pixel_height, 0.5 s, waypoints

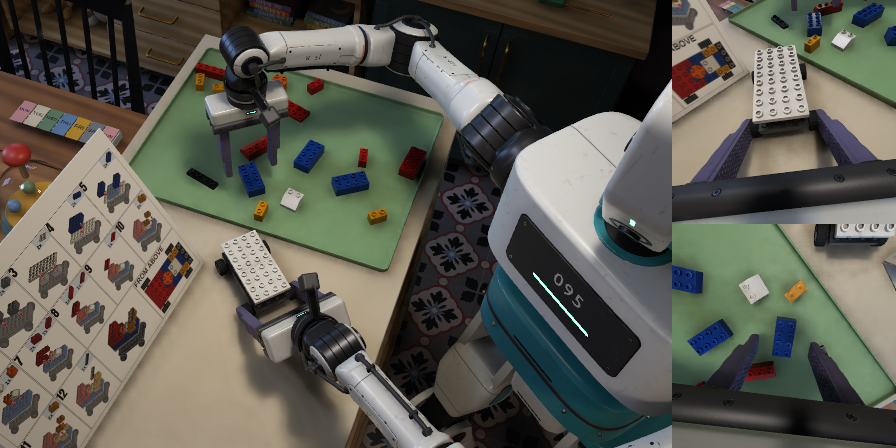R -97 1049 889, 0 100 0, -93 0 -37, 72. L -48 1090 627, -39 64 66, 86 0 51, 89. Base. Camera 1110, 4 81 59, 100 -5 0

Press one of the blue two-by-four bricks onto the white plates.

R250175025500500500476 L270301020500500500490 B500500500
